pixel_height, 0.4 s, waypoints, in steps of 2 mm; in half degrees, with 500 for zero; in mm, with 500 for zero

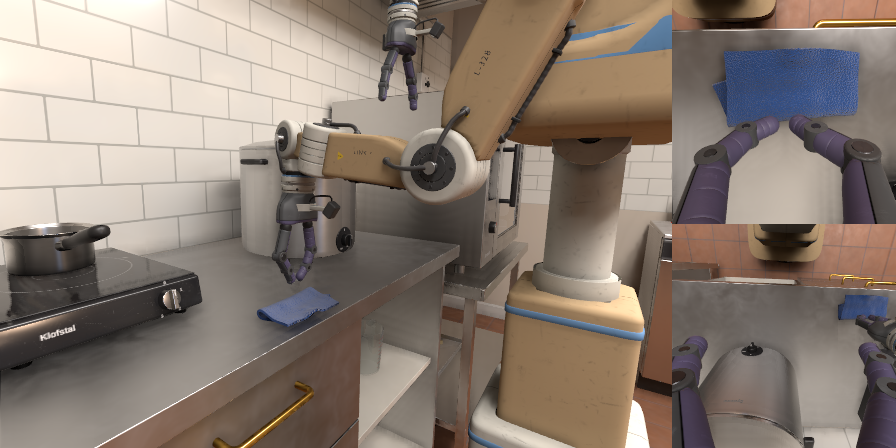R 131 -137 805, 0 100 0, -58 0 -82, 126, tips 0 -74 146, 0 74 147. L -70 196 637, -3 100 -2, -56 -3 -83, 8, tips 0 12 145, 0 -12 146. Camera 1159, 0 16 99, 100 -1 0

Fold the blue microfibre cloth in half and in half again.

R398098648500500500500 L315273476492554510501t500500501i500500501
